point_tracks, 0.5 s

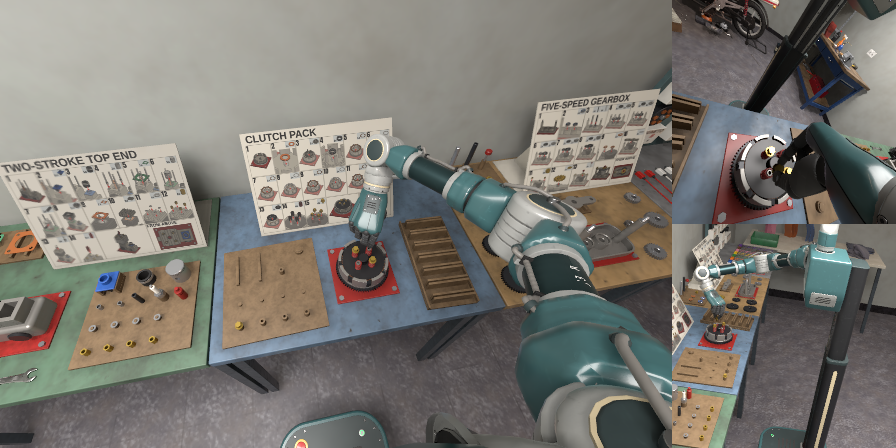R 88 41 720, 0 59 80, -31 76 -56, 1, tips 15 34 124, 16 57 126, 6 44 66, -10 42 58, -22 41 53. Base. Head -11 53. Camera 1527, 0 -60 -80
0: (375.3, 209.2, 0.623)
1: (371.0, 236.1, 0.726)
2: (368.9, 242.8, 0.714)
3: (0.015, 0.034, 0.124)
4: (0.016, 0.057, 0.126)
5: (0.006, 0.044, 0.066)
6: (-0.010, 0.042, 0.058)
7: (-0.022, 0.041, 0.053)
base: (0.000, 0.000, 0.000)
head: (-0.192, 0.924)

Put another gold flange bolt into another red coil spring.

0: (375.1, 210.6, 0.632)
1: (370.5, 237.9, 0.732)
2: (368.5, 244.1, 0.721)
3: (0.015, 0.042, 0.123)
4: (0.017, 0.050, 0.123)
6: (-0.010, 0.041, 0.058)
7: (-0.021, 0.041, 0.053)
